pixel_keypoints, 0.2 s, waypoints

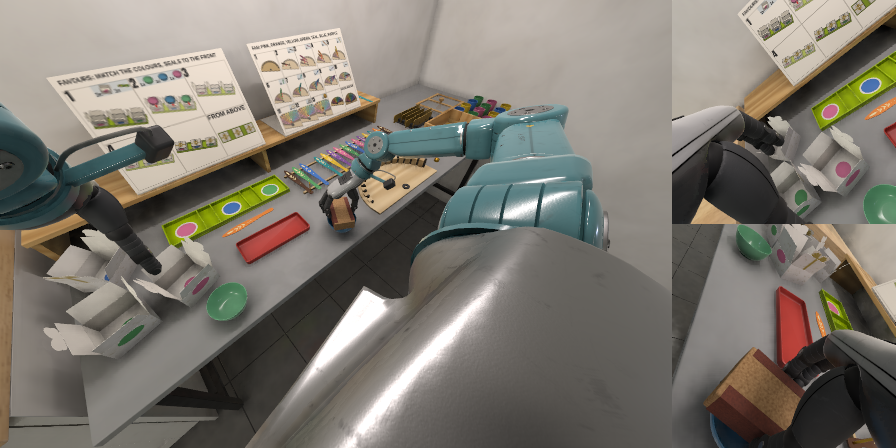R 13 -38 686, 0 66 76, -98 15 -13, 56, tips 14 10 124, 21 81 125, 4 81 125. L -270 24 294, 0 65 76, 80 46 -39, 96, tips 15 12 123, 21 -106 124, 4 -106 125. Base. Head -53 49. Camera 1358, 0 -65 -76

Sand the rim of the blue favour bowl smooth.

R504434500512478499493483502t501528495i499482497m500489498 L203409500
